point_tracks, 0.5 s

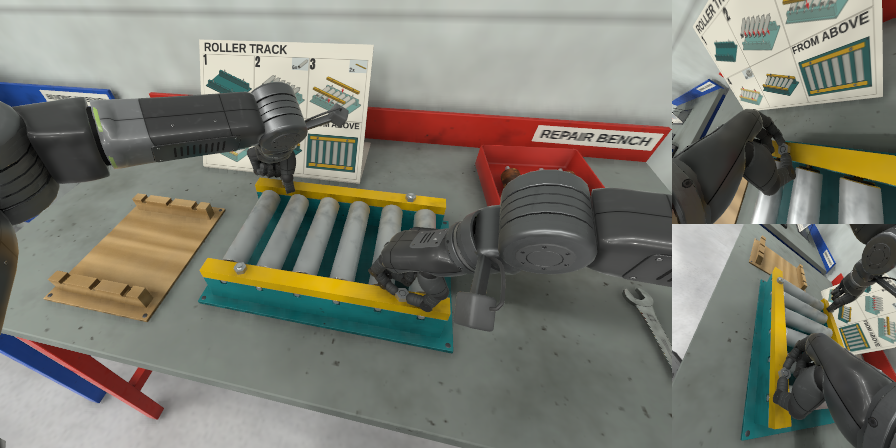R 94 105 449, 3 71 70, -81 -40 44, 4, tips 17 33 106, 18 60 108, 7 44 68, -10 40 60, -21 40 54. L -104 -79 643, 3 71 70, 41 63 -66, 4, tips 18 -32 107, 18 -59 109, 7 -44 67, -10 -40 60, -21 -39 54. Base. Camera 463, -3 -71 -70
0: (413.1, 239.8, 0.365)
1: (408.6, 300.6, 0.444)
2: (393.5, 292.2, 0.454)
3: (0.017, 0.033, 0.106)
4: (0.018, 0.060, 0.108)
5: (0.007, 0.044, 0.068)
6: (-0.010, 0.040, 0.060)
7: (-0.021, 0.040, 0.054)
10: (274.7, 131.0, 0.559)
11: (286.1, 188.0, 0.635)
12: (282.6, 181.5, 0.651)
13: (0.018, -0.032, 0.107)
14: (0.018, -0.059, 0.109)
15: (0.007, -0.044, 0.067)
16: (-0.010, -0.040, 0.060)
17: (-0.021, -0.039, 0.054)
base: (0.000, 0.000, 0.000)

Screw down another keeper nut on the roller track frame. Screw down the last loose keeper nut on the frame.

0: (414.8, 240.6, 0.364)
1: (405.6, 303.0, 0.441)
2: (399.2, 291.5, 0.455)
3: (0.018, 0.037, 0.104)
4: (0.019, 0.053, 0.105)
5: (0.007, 0.044, 0.063)
6: (-0.010, 0.042, 0.057)
7: (-0.021, 0.041, 0.051)
10: (273.9, 130.8, 0.560)
11: (282.2, 187.3, 0.637)
12: (285.3, 181.4, 0.651)
13: (0.018, -0.037, 0.104)
14: (0.019, -0.051, 0.105)
15: (0.007, -0.044, 0.063)
16: (-0.010, -0.042, 0.056)
17: (-0.021, -0.041, 0.052)
